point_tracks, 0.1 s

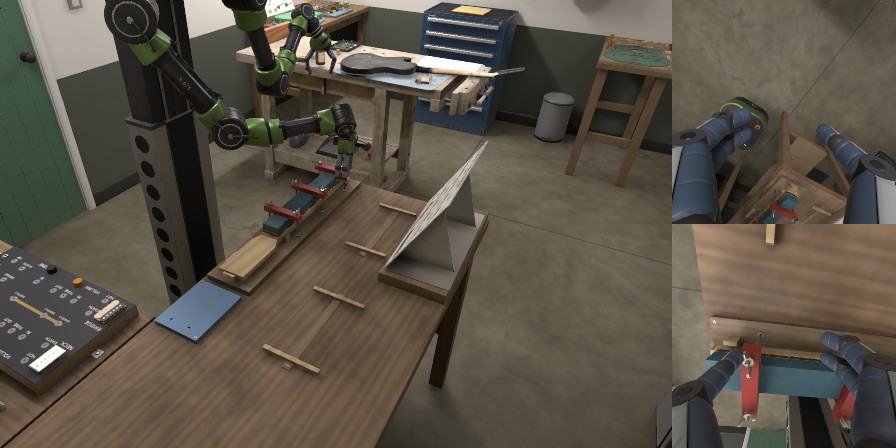R 33 -178 1667, -3 82 57, -28 54 -80, 83, tips 0 -52 145, 12 48 147, -12 48 146. L -67 -660 2067, -2 82 57, 100 1 3, 71, tips 0 45 145, 12 -43 146, -12 -44 146. Base. Camera 1787, 2 -82 -57
0: (346.1, 139.9, 1.599)
1: (348.2, 165.2, 1.708)
2: (340.4, 178.7, 1.626)
3: (0.000, -0.052, 0.145)
4: (0.012, 0.048, 0.147)
5: (-0.012, 0.048, 0.146)
10: (319.4, 40.4, 1.998)
11: (330.0, 69.5, 2.068)
12: (308.7, 69.2, 2.066)
13: (0.000, 0.045, 0.145)
14: (0.012, -0.043, 0.146)
15: (-0.012, -0.044, 0.146)
base: (0.000, 0.000, 0.000)

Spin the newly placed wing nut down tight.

0: (346.0, 141.0, 1.592)
1: (347.7, 167.3, 1.695)
2: (341.0, 178.8, 1.625)
3: (0.000, -0.047, 0.145)
4: (0.012, 0.047, 0.146)
10: (319.4, 40.3, 1.998)
11: (330.0, 69.4, 2.068)
12: (308.7, 69.1, 2.066)
13: (0.000, 0.046, 0.145)
15: (-0.012, -0.043, 0.146)
